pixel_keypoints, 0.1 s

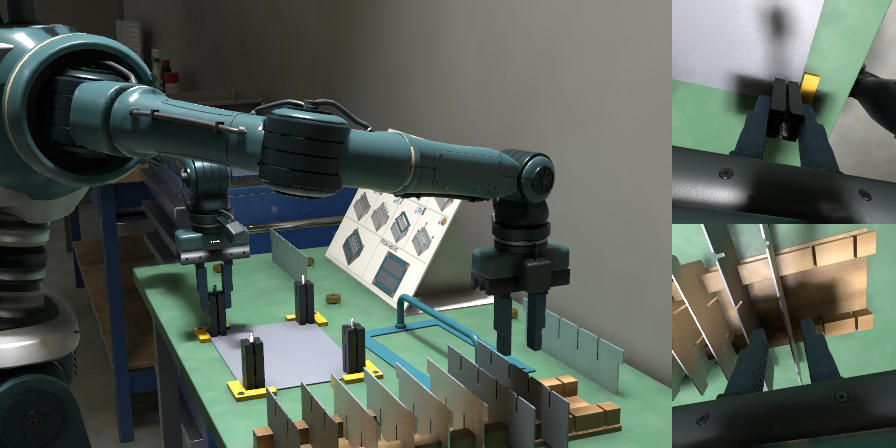R 227 146 1176, 3 97 23, 94 -10 32, 32. L -195 126 1542, 3 97 23, -94 10 -31, 26. Base. Camera 529, -3 -97 -23

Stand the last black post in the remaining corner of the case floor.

R682542501663686501699677501 L376507500374616503385612497 B500500500
